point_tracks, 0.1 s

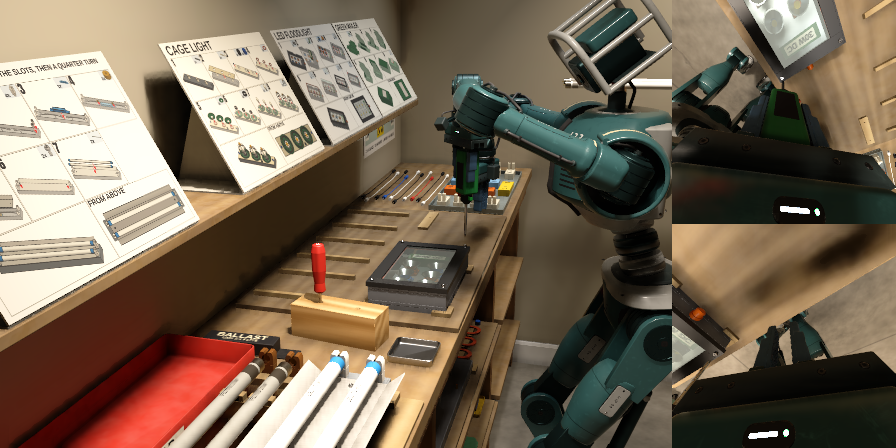R 381 -49 2003, 2 96 28, 63 -23 74, 17. L 307 -118 1819, 1 96 28, -44 -25 86, 42. Base. Camera 675, -2 -96 -29
0: (480.9, 159.8, 1.969)
1: (475.7, 205.9, 1.989)
2: (482.6, 202.9, 2.017)
10: (464.9, 124.2, 1.785)
11: (455.6, 171.5, 1.845)
12: (470.6, 176.6, 1.792)
base: (0.000, 0.000, 0.000)

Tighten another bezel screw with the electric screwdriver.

0: (480.9, 159.9, 1.969)
1: (475.7, 206.0, 1.989)
2: (482.6, 203.0, 2.017)
10: (465.5, 126.4, 1.785)
11: (457.6, 174.1, 1.842)
12: (470.3, 178.3, 1.797)
